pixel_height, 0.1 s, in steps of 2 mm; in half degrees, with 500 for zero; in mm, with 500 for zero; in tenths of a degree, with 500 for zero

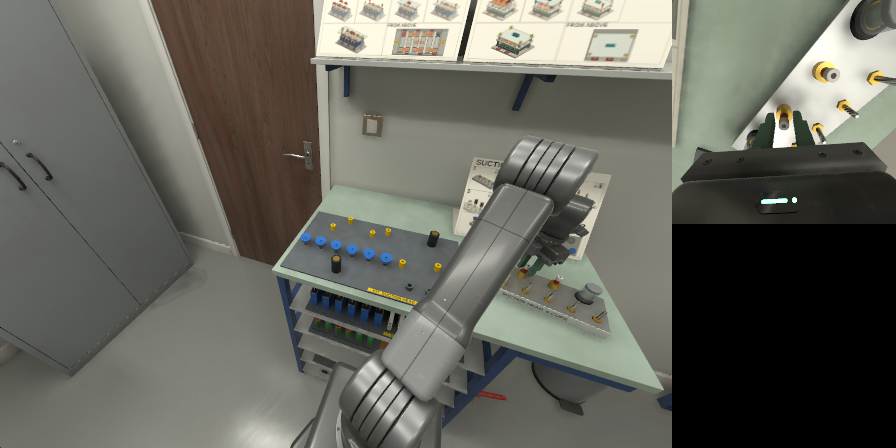R 590 589 512, 0 100 0, 20 0 -98, 26. Base. Camera 1533, 0 63 78, 100 0 0

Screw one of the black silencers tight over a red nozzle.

R528264479
